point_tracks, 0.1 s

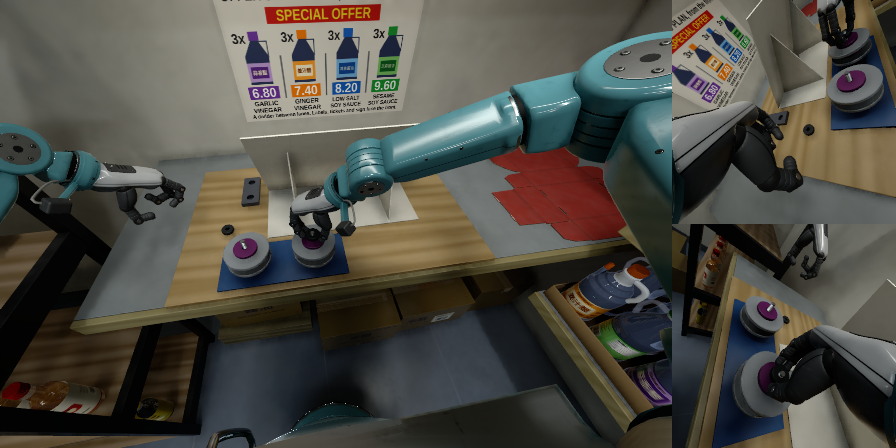R -52 22 537, 0 66 75, -91 -32 28, 28, tips 15 25 125, 23 68 125, 7 68 125. L -370 -24 526, 0 66 75, -65 57 -50, 18, tips 17 -23 107, 17 -70 108, 6 -43 74. Base. Camera 524, 0 -66 -75
0: (306.7, 191.9, 0.447)
1: (321.3, 236.8, 0.530)
2: (302.1, 229.5, 0.544)
3: (0.015, 0.025, 0.125)
4: (0.023, 0.068, 0.125)
5: (0.007, 0.068, 0.125)
10: (128.4, 165.5, 0.436)
11: (154.7, 216.9, 0.517)
12: (172.6, 207.1, 0.536)
13: (0.017, -0.023, 0.107)
14: (0.017, -0.070, 0.108)
15: (0.006, -0.043, 0.074)
base: (0.000, 0.000, 0.000)

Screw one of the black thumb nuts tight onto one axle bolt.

0: (306.8, 191.2, 0.448)
1: (321.7, 233.9, 0.536)
2: (301.7, 230.9, 0.541)
3: (0.015, 0.024, 0.125)
4: (0.023, 0.064, 0.125)
5: (0.007, 0.069, 0.125)
10: (128.6, 166.0, 0.436)
11: (154.9, 217.3, 0.517)
12: (172.7, 207.5, 0.536)
13: (0.016, -0.022, 0.107)
14: (0.017, -0.071, 0.108)
